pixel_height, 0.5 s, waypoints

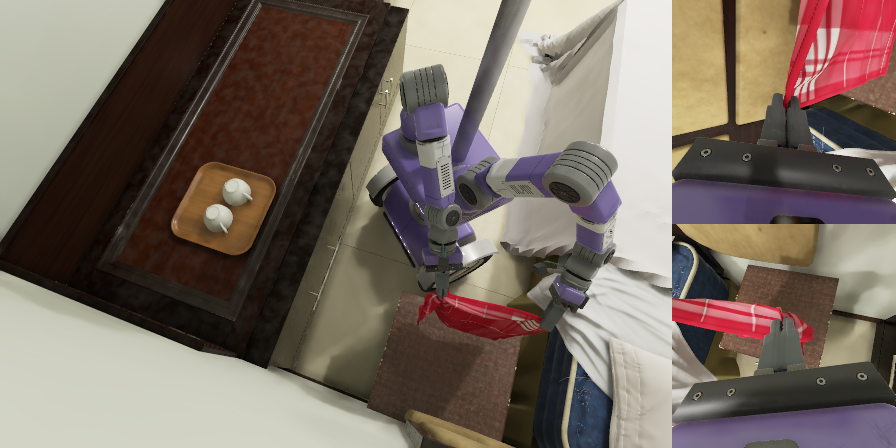R 195 1084 231, 3 71 -71, -100 0 -5, 2. L 451 1085 140, -38 61 -69, 25 79 56, 6. Camera 1478, -8 93 37, 100 8 0

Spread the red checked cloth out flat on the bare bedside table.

R441290394500500500499 L545323393500500500494
